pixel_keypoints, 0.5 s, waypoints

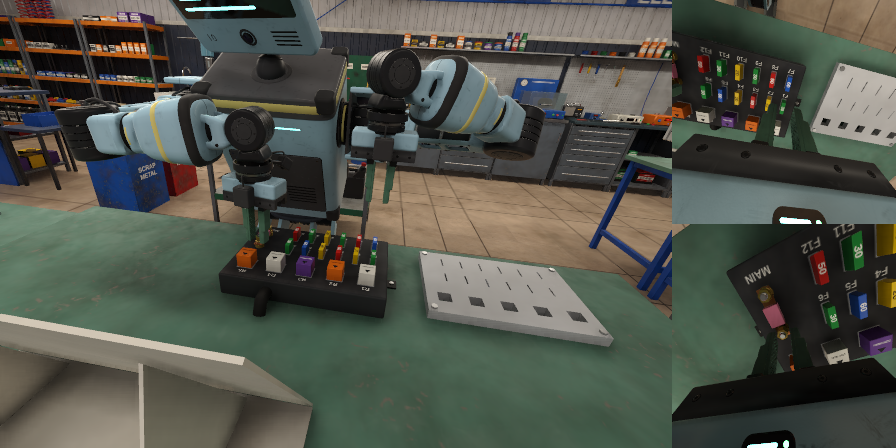R -158 22 606, -6 90 44, 94 20 -28, 20. L 80 -55 573, -5 89 45, 98 12 -13, 21. Base. Camera 371, 6 -90 -44

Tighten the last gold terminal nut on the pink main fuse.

R420430500413517480433514520 L548360500550458501531454499 B500500500
